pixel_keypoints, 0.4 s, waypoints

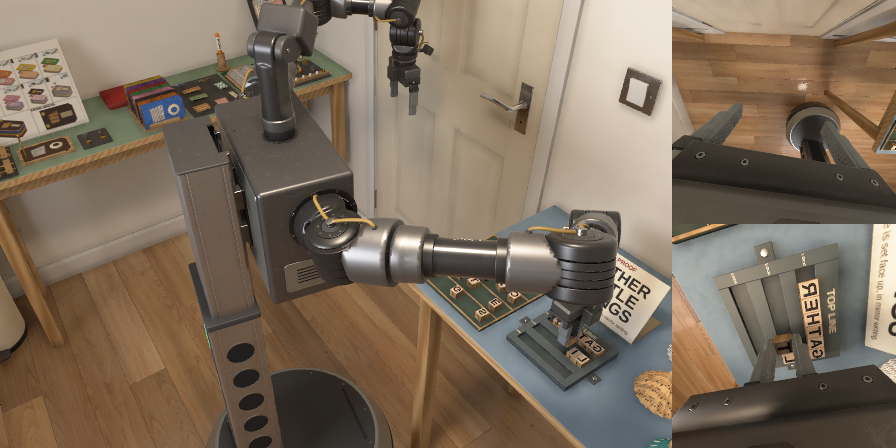R 491 235 1288, 5 78 63, 85 -36 38, 23. L 193 -353 1760, 4 78 63, 36 58 -73, 110. Base. Camera 1070, -4 -77 -63

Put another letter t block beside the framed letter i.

R739616511724677514731671507 L567258500 B500500500
